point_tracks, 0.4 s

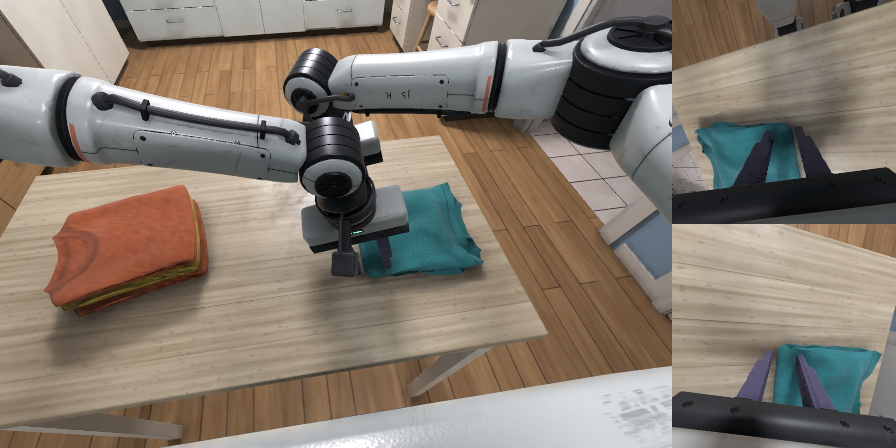R 38 -36 591, 26 53 81, 96 -23 -16, 40. L 59 65 516, 25 50 83, -96 23 15, 40. Base. Head -8 54. Camera 1278, 0 -59 -81
0: (339.9, 160.5, 0.494)
1: (340.0, 207.7, 0.596)
2: (370.5, 200.3, 0.586)
10: (356.7, 227.0, 0.416)
11: (352.9, 265.7, 0.520)
12: (387.9, 258.0, 0.511)
base: (0.000, 0.000, 0.000)
head: (-0.138, 0.941)

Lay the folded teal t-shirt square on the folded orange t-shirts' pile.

0: (341.9, 162.2, 0.498)
1: (342.9, 208.5, 0.600)
2: (370.7, 201.8, 0.591)
10: (358.4, 228.3, 0.420)
11: (355.7, 266.0, 0.524)
12: (387.7, 259.1, 0.516)
